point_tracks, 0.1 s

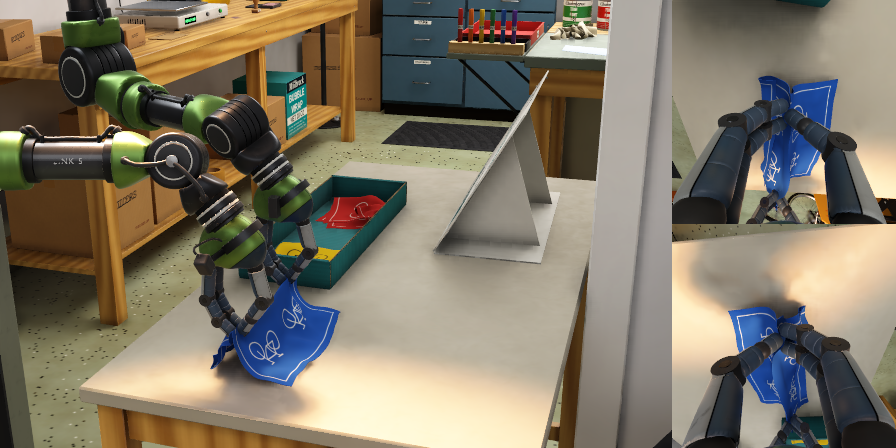R -134 134 1268, 1 94 34, -95 -9 29, 0, tips 0 -10 145, 12 4 146, -12 2 147. L -78 74 1434, 1 94 34, 95 9 -30, 0, tips 0 9 145, 12 -4 146, -12 -3 147. Base. Camera 621, -1 -94 -34
0: (231.5, 239.3, 1.228)
1: (242.7, 323.2, 1.265)
2: (229.1, 321.3, 1.271)
3: (0.000, -0.010, 0.145)
4: (0.012, 0.004, 0.146)
5: (-0.012, 0.002, 0.147)
10: (281.9, 196.5, 1.393)
11: (290.4, 271.8, 1.431)
12: (278.2, 270.4, 1.437)
13: (0.000, 0.009, 0.145)
14: (0.012, -0.004, 0.146)
15: (-0.012, -0.003, 0.147)
base: (0.000, 0.000, 0.000)

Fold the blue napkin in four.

0: (238.0, 217.7, 1.213)
1: (249.1, 303.2, 1.250)
2: (235.4, 301.3, 1.257)
3: (0.000, -0.003, 0.143)
4: (0.012, -0.001, 0.144)
5: (-0.012, -0.003, 0.144)
10: (288.3, 176.9, 1.380)
11: (296.6, 253.4, 1.417)
12: (284.3, 252.0, 1.423)
13: (0.000, 0.003, 0.143)
14: (0.012, 0.001, 0.144)
15: (-0.012, 0.003, 0.144)
